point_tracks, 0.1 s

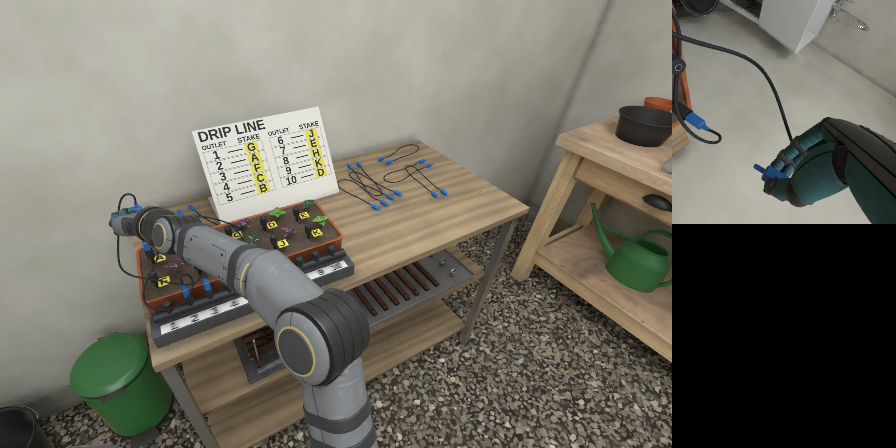R -404 -21 728, -26 -36 90, -96 17 -21, 8, tips 12 28 105, 17 48 105, 4 49 105. Base. Camera 1544, 0 -78 -63
0: (121.3, 236.0, 0.621)
1: (144.9, 211.8, 0.731)
2: (130.3, 214.0, 0.726)
3: (0.012, 0.028, 0.105)
4: (0.017, 0.048, 0.105)
5: (0.004, 0.049, 0.105)
base: (0.000, 0.000, 0.000)

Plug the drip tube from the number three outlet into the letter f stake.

0: (120.5, 264.9, 0.635)
1: (141.7, 237.2, 0.745)
2: (131.4, 238.9, 0.740)
3: (0.014, 0.044, 0.099)
4: (0.017, 0.038, 0.101)
5: (0.003, 0.043, 0.103)
